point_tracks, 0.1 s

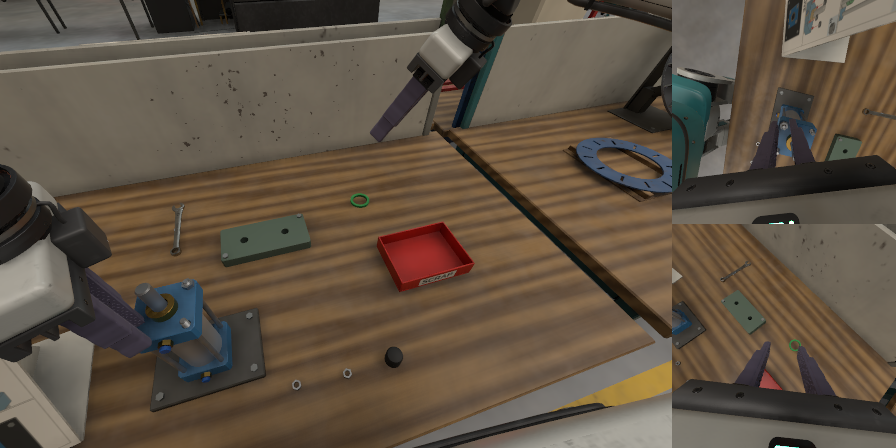R 89 -171 475, -42 38 83, 55 -62 56, 50. L -228 121 308, 0 67 74, -62 -58 52, 21. Base. Camera 499, 0 -67 -74
0: (437.1, 63.5, 0.376)
1: (377.2, 132.2, 0.456)
2: (395.2, 115.1, 0.495)
10: (47.0, 273.7, 0.219)
11: (125.6, 317.5, 0.319)
12: (134.4, 346.5, 0.297)
base: (0.000, 0.000, 0.000)

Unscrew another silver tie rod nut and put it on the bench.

0: (437.0, 64.2, 0.377)
1: (377.2, 132.7, 0.456)
2: (395.3, 115.5, 0.496)
10: (47.1, 273.4, 0.219)
11: (127.7, 324.4, 0.313)
12: (131.9, 338.5, 0.303)
